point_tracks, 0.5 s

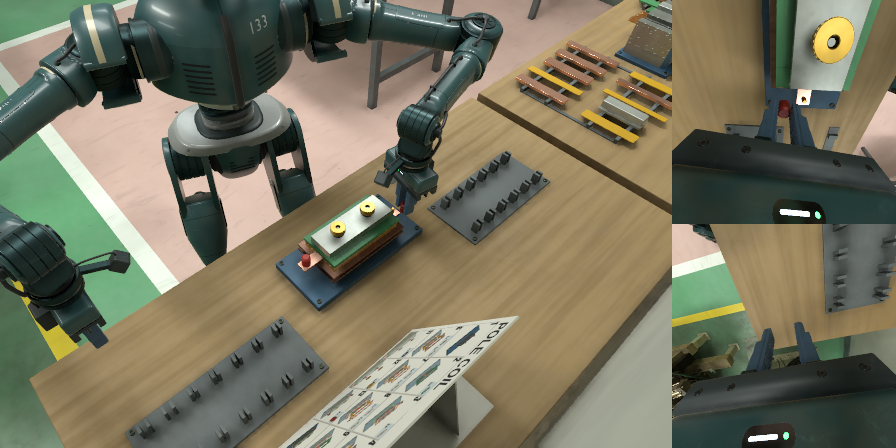R -377 166 775, -1 63 78, 67 58 -46, 30. L 143 -40 1038, -1 64 77, -52 -66 54, 17. Base. Camera 868, 1 -63 -78
0: (60.0, 289.4, 0.682)
1: (85.4, 319.2, 0.787)
2: (99.6, 341.1, 0.764)
10: (411.1, 161.2, 0.946)
11: (398.6, 197.9, 1.048)
12: (409.2, 209.3, 1.028)
base: (0.000, 0.000, 0.000)

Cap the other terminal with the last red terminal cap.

0: (59.9, 289.2, 0.682)
1: (85.2, 319.1, 0.787)
2: (99.4, 341.0, 0.764)
10: (399.4, 159.3, 0.980)
11: (388.2, 196.2, 1.080)
12: (398.3, 204.1, 1.066)
